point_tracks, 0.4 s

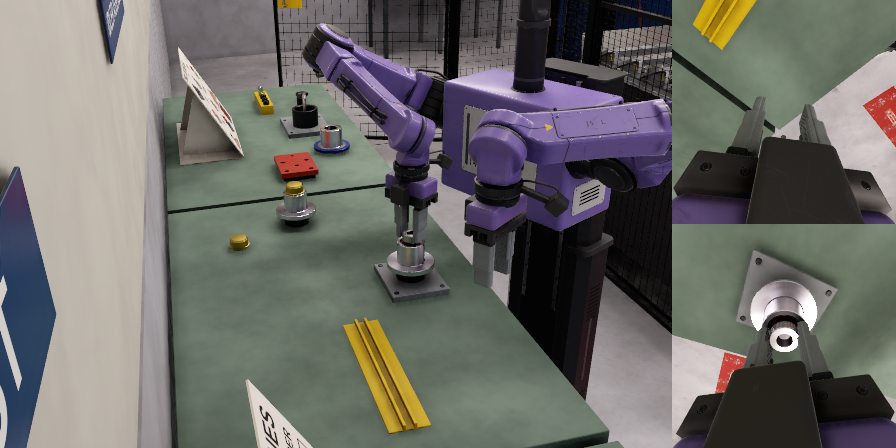R 150 17 1430, 4 90 44, -72 -28 63, 32. L 240 72 1089, 4 90 44, 67 -35 65, 42. Base. Camera 766, -4 -90 -44
0: (410.2, 176.4, 1.377)
1: (420.0, 235.3, 1.414)
2: (399.6, 227.8, 1.447)
10: (496.4, 198.8, 1.037)
11: (501.9, 262.4, 1.109)
12: (480.6, 278.2, 1.069)
base: (0.000, 0.000, 0.000)

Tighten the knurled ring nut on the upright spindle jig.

0: (410.0, 177.2, 1.378)
1: (410.3, 234.5, 1.422)
2: (409.0, 230.0, 1.440)
10: (496.3, 198.9, 1.037)
11: (501.9, 262.6, 1.110)
12: (480.5, 278.3, 1.069)
